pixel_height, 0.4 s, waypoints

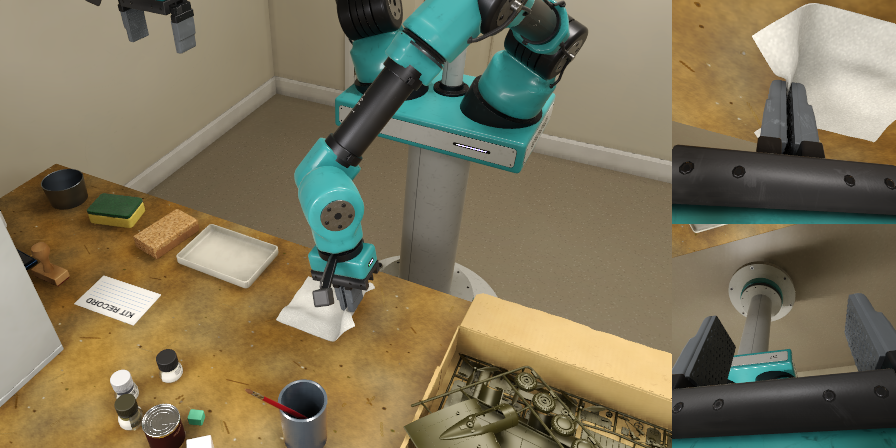R -293 352 936, 0 100 0, -87 0 49, 94. L 17 685 658, 16 98 -7, -88 17 43, 3. Camera 729, -1 63 78, 100 1 0

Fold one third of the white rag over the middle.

R160036377 L340296040492500484498
